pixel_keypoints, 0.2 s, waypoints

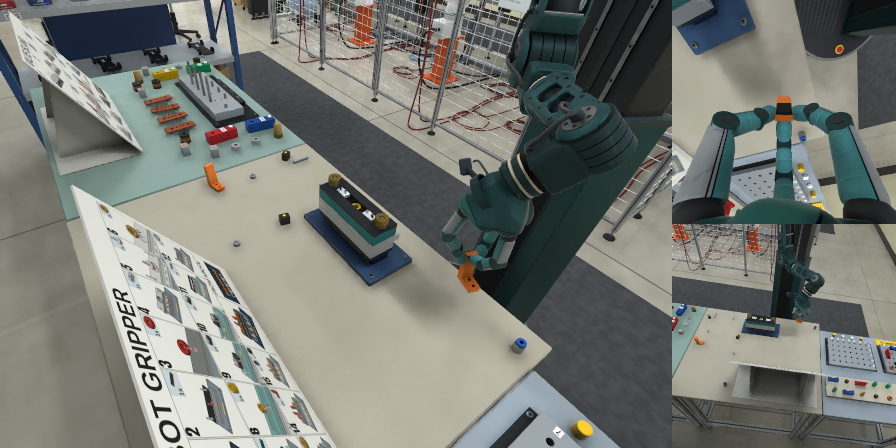R 223 57 600, -3 73 68, 97 19 -15, 9, tips 0 -18 152, 15 9 152, -2 1 145. Base. Camera 551, 4 -73 -68

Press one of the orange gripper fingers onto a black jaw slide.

R634376453605477455618477463t500513494i485490492m501499499 B500500500
